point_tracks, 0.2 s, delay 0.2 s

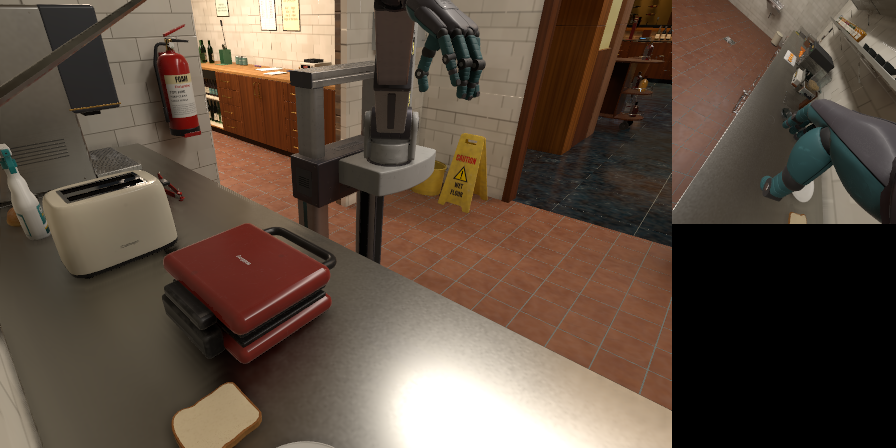R 177 -219 613, 1 89 46, 60 36 -71, 80, tips 15 0 122, 21 95 122, 4 95 123, -12 95 120, -28 95 102. Camera 1480, -1 -88 -47
0: (456.4, -1.8, 0.558)
1: (422.4, 82.3, 0.648)
2: (473.2, 89.0, 0.578)
3: (0.015, 0.000, 0.122)
4: (0.021, 0.095, 0.122)
5: (0.004, 0.095, 0.123)
6: (-0.012, 0.095, 0.120)
7: (-0.028, 0.095, 0.102)

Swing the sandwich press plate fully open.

0: (421.8, 44.8, 0.612)
1: (404.4, 118.4, 0.692)
2: (425.8, 125.4, 0.633)
3: (0.015, 0.014, 0.122)
4: (0.021, 0.076, 0.123)
5: (0.004, 0.077, 0.123)
6: (-0.012, 0.077, 0.120)
7: (-0.028, 0.080, 0.107)
